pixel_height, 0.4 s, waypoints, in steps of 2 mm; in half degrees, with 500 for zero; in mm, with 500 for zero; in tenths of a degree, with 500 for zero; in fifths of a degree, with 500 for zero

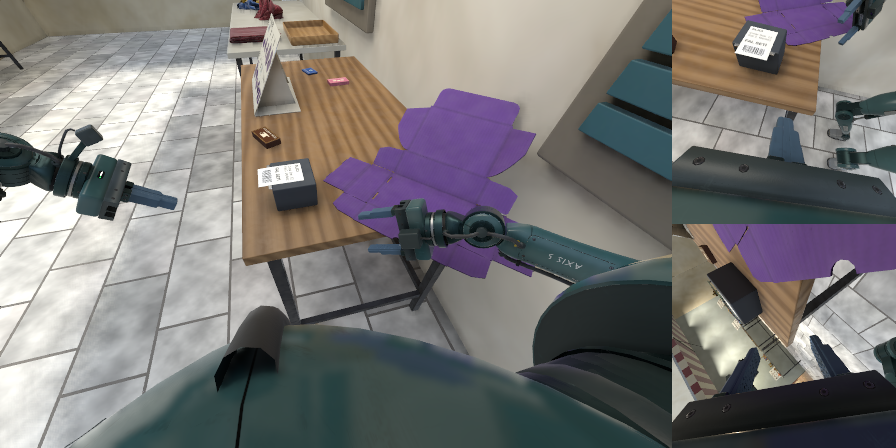R 73 408 334, -83 46 31, 30 85 -44, 70. L -338 346 361, 71 66 26, 29 7 -95, 0. Base. Head -14 49. Camera 1253, 0 75 66, 100 0 0

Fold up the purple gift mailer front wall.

R388209436509538535500 L168201454 B500500500
